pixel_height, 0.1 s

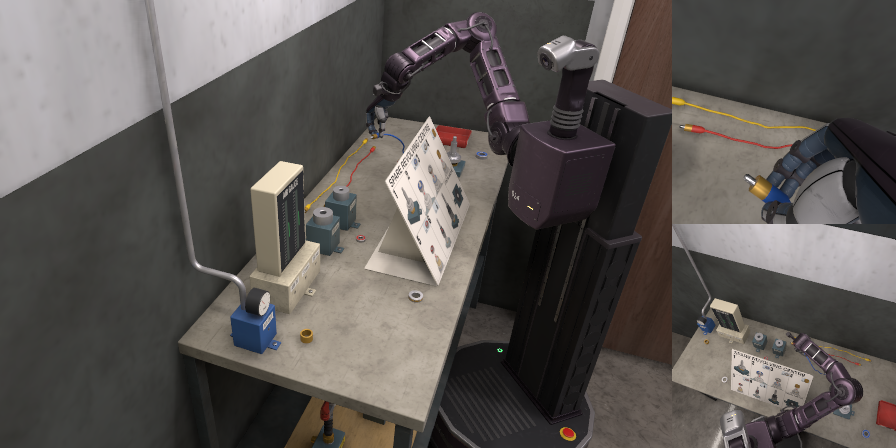R 123 651 1480, 11 96 -27, -59 28 76, 9, tips 12 29 104, 20 50 105, 5 51 104, -8 36 47, -18 35 43. Base. Camera 878, 0 54 84, 100 -1 0

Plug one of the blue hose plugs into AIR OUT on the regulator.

R377133227500500500491t503518493i499492497m499491496r500500500l500500500 B500500500
